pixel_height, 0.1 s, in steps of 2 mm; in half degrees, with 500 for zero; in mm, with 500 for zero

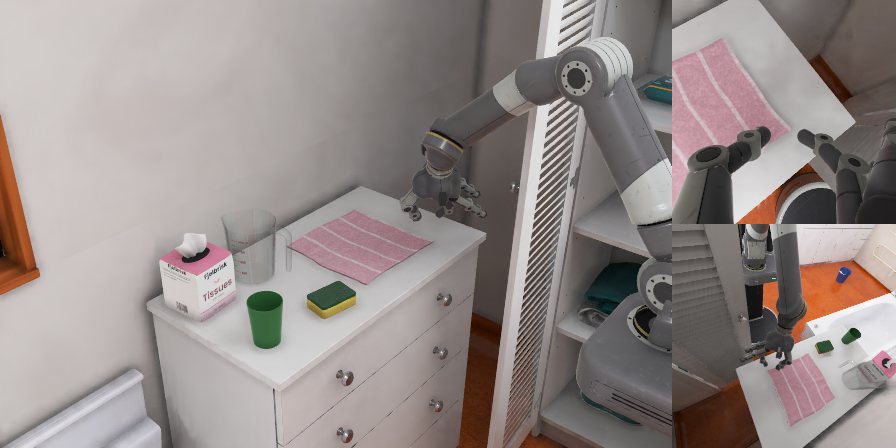R 221 901 1639, -4 89 46, 99 -4 16, 35, tips 0 -30 175, 30 125 157, 0 29 178, -30 125 157. Camera 1816, 0 49 87, 100 1 0

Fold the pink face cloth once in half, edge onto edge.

R427211458502503501501t500500500i500500500m500500500r500500500
